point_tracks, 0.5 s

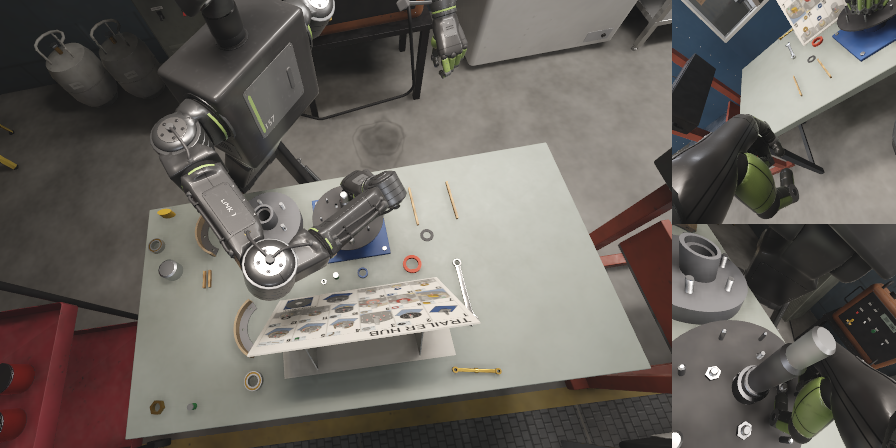R 54 -59 933, 10 41 91, -58 -72 39, 8, tips 17 30 107, 18 63 108, 7 44 65, -10 42 58, -21 41 52. L 291 -430 969, 12 39 91, -27 -87 41, 8, tips 18 -30 106, 18 -63 108, 7 -43 74, -10 -40 66, -22 -39 60. Base. Camera 1761, -11 -40 -91
0: (352.5, 178.1, 0.824)
1: (358.2, 204.9, 0.928)
2: (351.9, 197.7, 0.939)
3: (0.017, 0.030, 0.107)
4: (0.018, 0.063, 0.108)
5: (0.007, 0.044, 0.065)
6: (-0.010, 0.042, 0.058)
7: (-0.021, 0.041, 0.052)
10: (445.6, 32.1, 0.860)
11: (436.3, 67.0, 0.975)
12: (440.2, 73.7, 0.964)
13: (0.018, -0.030, 0.106)
14: (0.018, -0.063, 0.108)
15: (0.007, -0.043, 0.074)
16: (-0.010, -0.040, 0.066)
17: (-0.022, -0.039, 0.060)
base: (0.000, 0.000, 0.000)

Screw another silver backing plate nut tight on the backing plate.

0: (350.1, 178.7, 0.828)
1: (358.4, 203.4, 0.933)
2: (348.7, 200.4, 0.940)
5: (0.007, 0.043, 0.074)
6: (-0.010, 0.040, 0.064)
7: (-0.021, 0.039, 0.059)
10: (445.6, 32.1, 0.860)
11: (436.4, 67.0, 0.975)
12: (440.2, 73.7, 0.964)
13: (0.018, -0.031, 0.106)
14: (0.018, -0.063, 0.107)
17: (-0.021, -0.039, 0.059)
